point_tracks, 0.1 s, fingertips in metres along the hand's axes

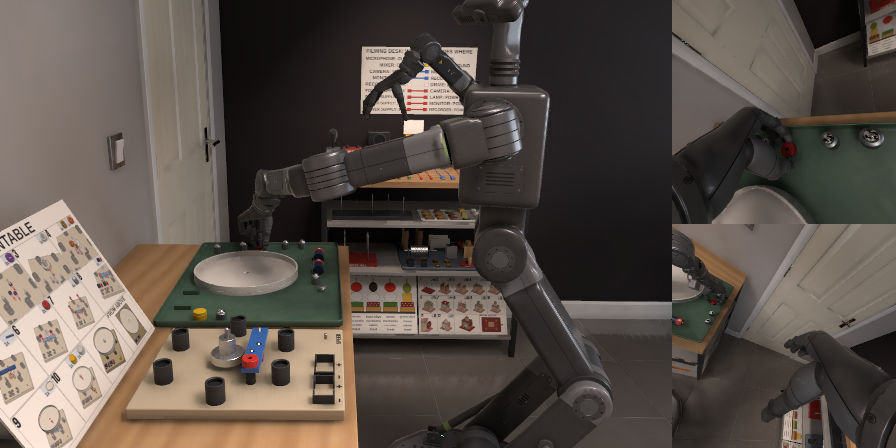R 147 -318 1692, -1 96 28, -97 -8 23, 96, tips 15 -12 123, 21 106 124, 4 106 125, -13 107 122, -28 104 102. L -207 60 1576, -1 96 28, 56 24 -79, 18, tips 15 -29 124, 24 -62 126, 6 -62 125, -10 -40 63, -21 -39 57. Base. Camera 524, 1 -96 -28
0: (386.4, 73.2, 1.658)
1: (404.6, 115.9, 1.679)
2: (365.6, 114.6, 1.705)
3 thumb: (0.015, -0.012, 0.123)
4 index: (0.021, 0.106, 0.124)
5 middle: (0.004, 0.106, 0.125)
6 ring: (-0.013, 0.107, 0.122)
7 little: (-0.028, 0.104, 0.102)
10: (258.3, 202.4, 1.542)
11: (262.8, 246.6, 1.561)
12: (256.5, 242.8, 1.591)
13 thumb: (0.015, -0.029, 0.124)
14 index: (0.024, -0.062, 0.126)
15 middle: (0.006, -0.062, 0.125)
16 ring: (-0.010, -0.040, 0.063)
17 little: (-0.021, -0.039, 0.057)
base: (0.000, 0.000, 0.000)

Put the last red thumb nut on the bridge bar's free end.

0: (386.3, 73.3, 1.658)
1: (404.5, 115.9, 1.679)
2: (365.6, 114.6, 1.706)
10: (258.2, 202.5, 1.542)
11: (261.6, 246.0, 1.566)
12: (257.5, 243.6, 1.586)
13 thumb: (0.015, -0.028, 0.124)
14 index: (0.024, -0.062, 0.125)
15 middle: (0.005, -0.062, 0.125)
16 ring: (-0.010, -0.040, 0.065)
17 little: (-0.022, -0.039, 0.059)
